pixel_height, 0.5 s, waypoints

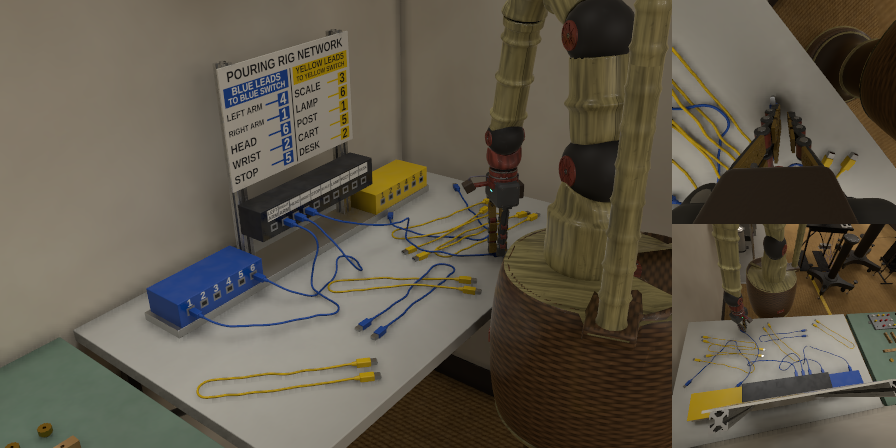R 344 829 1508, 0 100 0, 15 0 -99, 10. Base. Camera 864, -2 44 90, 100 6 0

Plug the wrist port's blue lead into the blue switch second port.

R498244039500500500500 B500500500
